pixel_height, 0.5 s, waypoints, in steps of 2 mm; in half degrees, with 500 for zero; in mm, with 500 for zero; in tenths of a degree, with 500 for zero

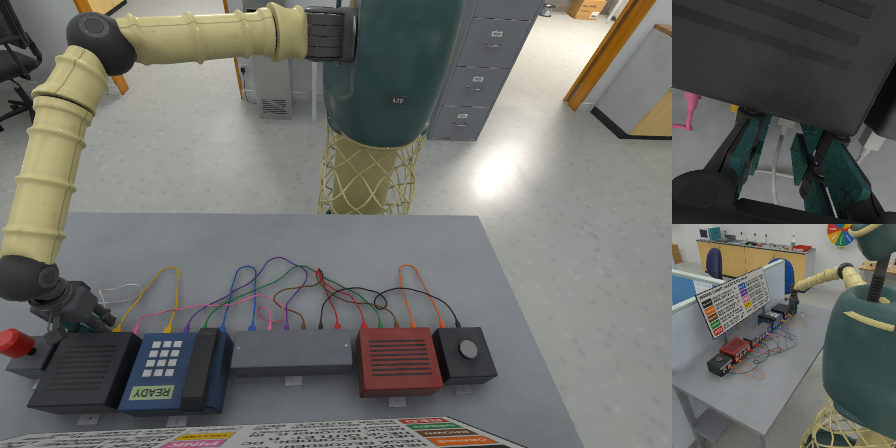R -517 728 269, 0 100 0, -100 0 -4, 27. Base. Camera 1593, 5 77 64, 100 -6 0

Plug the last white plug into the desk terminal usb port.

R093315447500500500505 B500500500
